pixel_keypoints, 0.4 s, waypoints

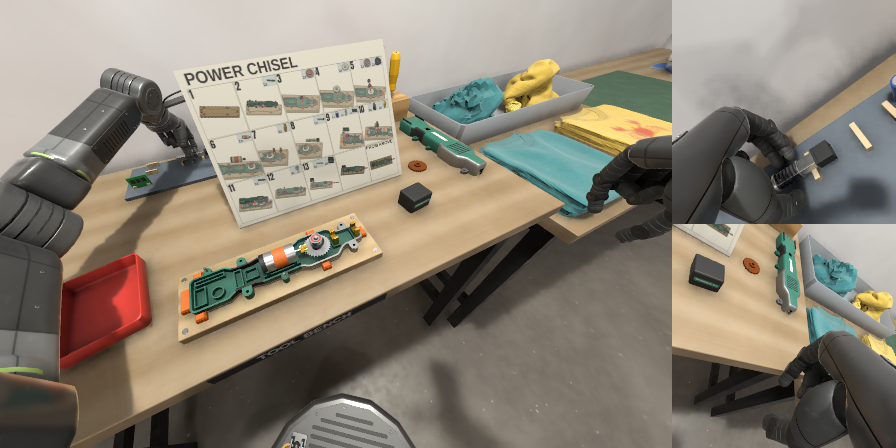R 343 -7 282, 13 66 74, -1 -75 66, 18, tips 15 24 124, 15 70 125, 6 43 74, -10 41 66, -22 39 59. L -417 -203 660, 4 66 75, 41 67 -62, 30, tips 15 -24 125, 24 -69 125, 6 -69 125, -10 -40 66, -21 -39 60. Base. Head 11 37. Camera 374, -4 -66 -75

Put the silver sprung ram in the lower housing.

R872347501785505506763476495t499500500i500500500m500501500r500500499l500500499 L332331500356399507356390494t500492500i500507500m500507500r501500500l500500500 B500500500
